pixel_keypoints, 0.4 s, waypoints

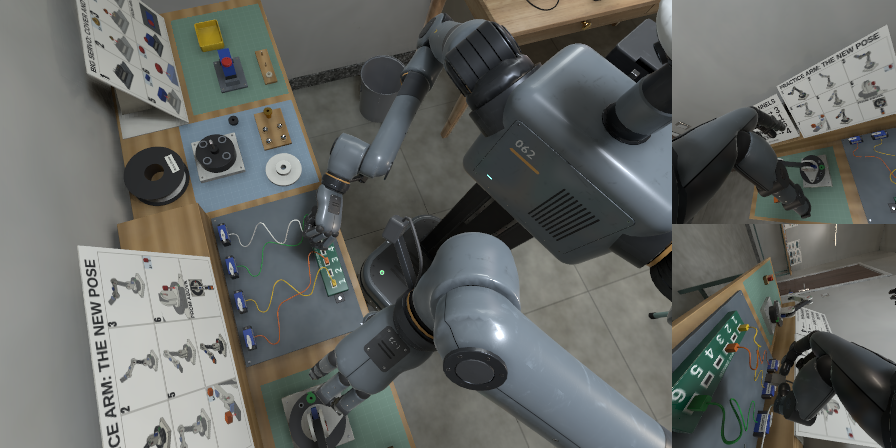R -66 31 908, -66 49 58, 20 85 -49, 3, tips 17 31 107, 25 57 109, 6 45 64, -14 43 56. L 26 167 507, -5 33 94, 75 -61 25, 96, tips 17 13 122, 29 -106 123, 6 -107 125, -18 -107 121. Camera 993, 5 -33 -94

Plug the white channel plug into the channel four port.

R525498571484528532485535536t502507497i499492495m500500499r500500500 L530683500549642500485732500
